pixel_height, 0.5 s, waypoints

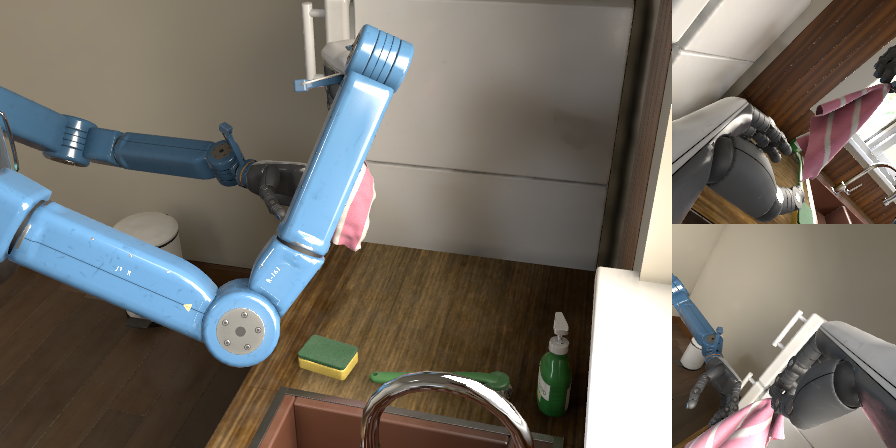R -17 581 1339, -8 91 41, -17 -42 89, 0, tips 20 55 176, 30 68 177, 5 69 177, -18 70 173, -39 73 155. L -110 828 1435, 19 9 -98, -98 2 -18, 51, tips 22 -30 177, 30 -103 178, 6 -102 178, -17 -103 173, -40 -106 155. Camera 1001, -2 52 86, 100 4 0

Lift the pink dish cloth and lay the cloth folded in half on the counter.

R339110425501497501500t502509496i499495498m500498499r500500500l500500500 L299210172488496500500t500500500m500500501r500500500l500500500
